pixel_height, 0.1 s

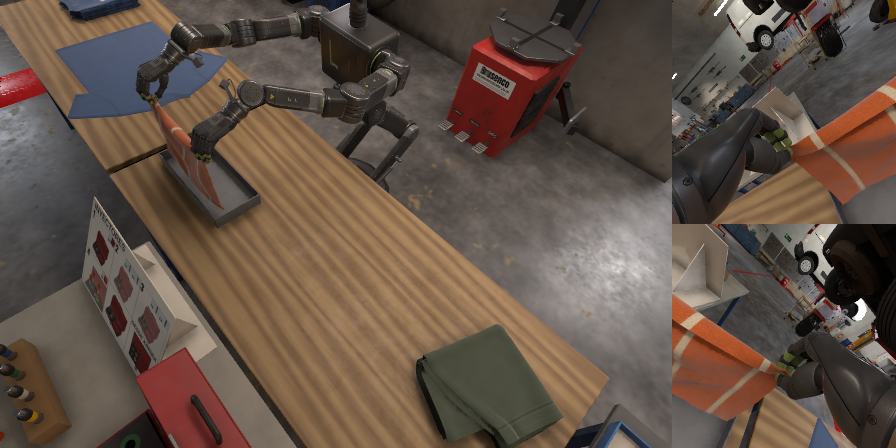R -543 801 1051, -29 94 -19, -67 -34 -66, 0, tips 16 42 122, 21 58 125, 4 57 124, -13 53 122, -28 55 109. L -333 800 812, -27 93 -23, 72 36 59, 0, tips 16 -43 122, 21 -59 125, 3 -57 125, -13 -52 122, -27 -54 110. Base. Camera 1095, 5 81 59, 100 -6 0

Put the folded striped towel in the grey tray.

R152103281500500500499t500508497i499493498m500498499l500501500 L203158280501500499500t501493497i499507498m501503498r500500500l500500500 B500500500
